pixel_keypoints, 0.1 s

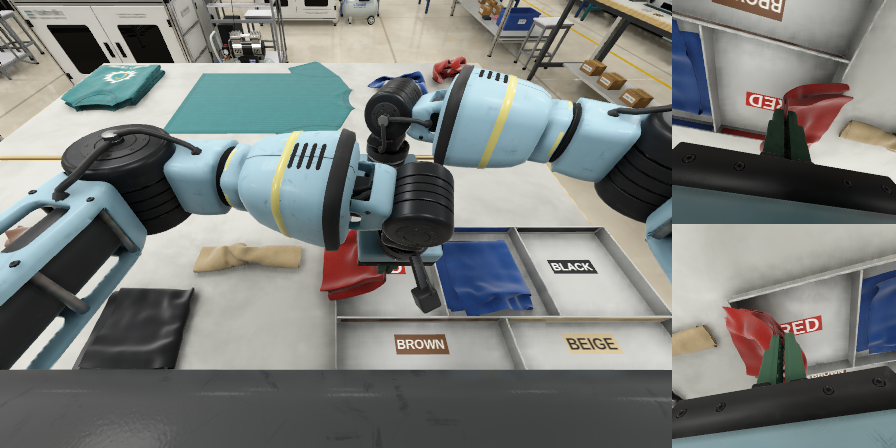R 85 -25 537, 0 70 72, 100 0 0, 4. L 86 75 464, -1 45 89, -100 0 -1, 4. Base. Head 0 52. Camera 1362, 0 -62 -79

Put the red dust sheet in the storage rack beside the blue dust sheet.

R558417534544489529553489529 L574534543552571533562571533 E500500
